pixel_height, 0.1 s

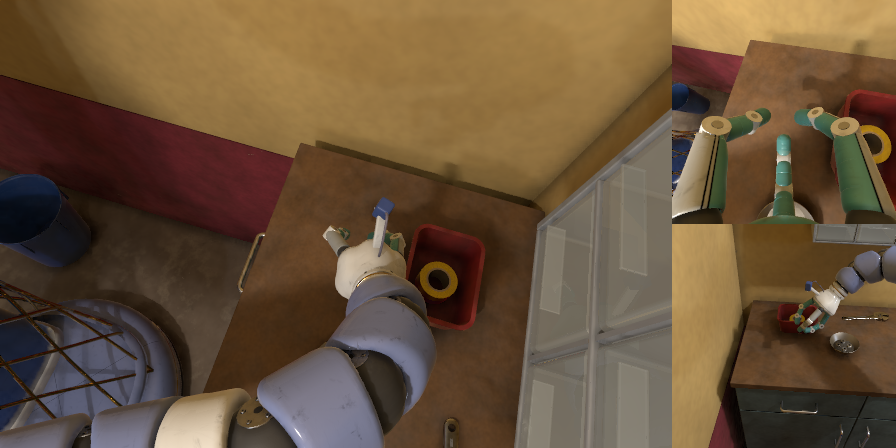R 76 611 243, -4 74 67, 82 41 -40, 31, tips 0 -26 146, 19 11 146, -19 11 146. Camera 731, 6 91 41, 100 -7 0

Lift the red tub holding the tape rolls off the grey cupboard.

R378282109509533513502t500501500i502501501m498501501
